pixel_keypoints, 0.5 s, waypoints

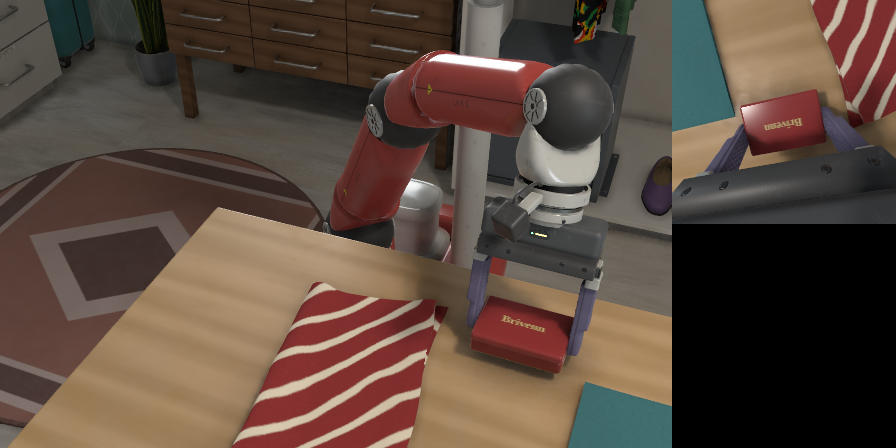R 187 102 855, -10 93 35, -91 -23 34, 90. Camera 1520, -3 -79 -61

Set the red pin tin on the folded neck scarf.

R616419510654603516555579500
